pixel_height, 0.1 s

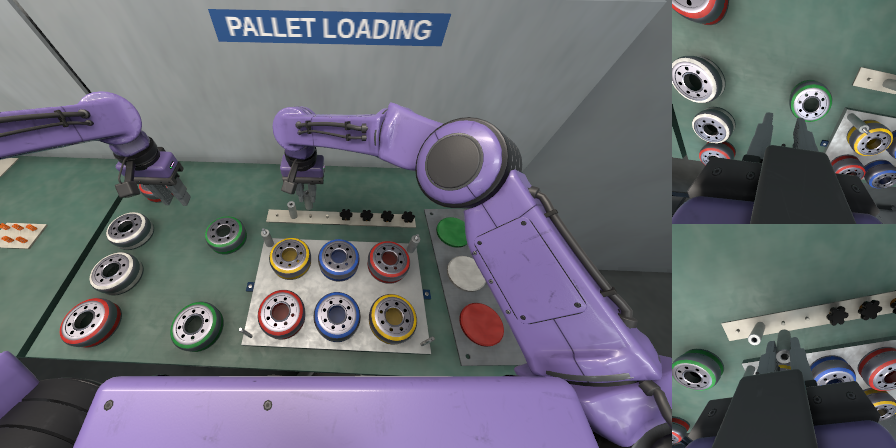R -75 538 435, 1 100 0, 100 -1 -4, 20. L -374 479 380, 0 100 0, 100 0 -4, 32. Base. Head 0 57. Camera 648, 0 84 54, 100 0 0

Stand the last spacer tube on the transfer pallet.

R319200123500495500489 L196195162500501500501 B500500500
